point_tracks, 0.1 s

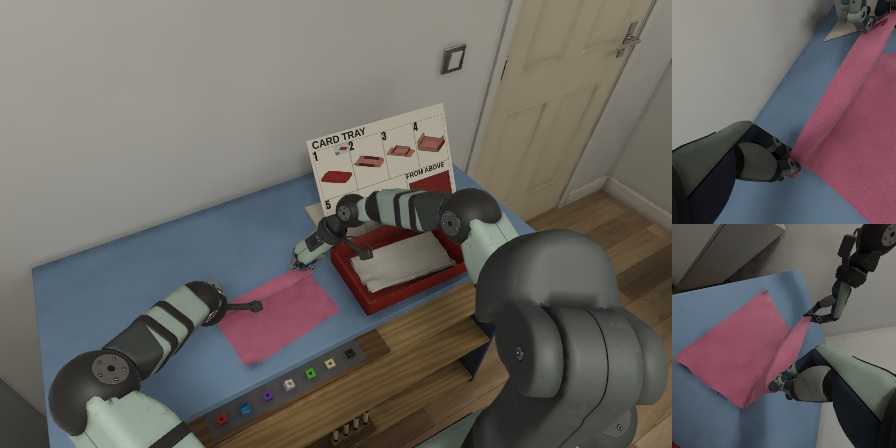R -60 98 1047, -7 46 88, -90 35 -26, 0, tips 8 47 101, 17 37 103, 4 59 105, -11 46 102. L -254 188 976, -3 66 75, 36 71 -61, 0, tips 13 -34 105, 19 -43 106, 3 -39 106, -11 -39 102. Base. Camera 911, 0 -71 -71
0: (310.6, 243.2, 0.941)
1: (313.2, 263.1, 1.049)
2: (305.4, 266.3, 1.044)
3: (0.008, 0.047, 0.101)
4: (0.017, 0.037, 0.103)
5: (0.004, 0.059, 0.105)
6: (-0.011, 0.046, 0.102)
10: (208.5, 277.7, 0.885)
11: (219.6, 312.5, 0.970)
12: (217.8, 305.0, 0.982)
13: (0.013, -0.034, 0.105)
14: (0.019, -0.043, 0.106)
15: (0.003, -0.039, 0.106)
16: (-0.011, -0.039, 0.102)
base: (0.000, 0.000, 0.000)

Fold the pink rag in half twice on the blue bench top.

0: (312.3, 246.6, 0.935)
1: (315.9, 267.8, 1.042)
2: (308.0, 271.1, 1.037)
3: (0.013, 0.047, 0.101)
4: (0.018, 0.036, 0.103)
10: (211.5, 285.5, 0.874)
11: (222.0, 317.9, 0.962)
12: (220.1, 310.0, 0.973)
13: (0.014, -0.052, 0.099)
14: (0.016, -0.031, 0.101)
15: (0.004, -0.035, 0.103)
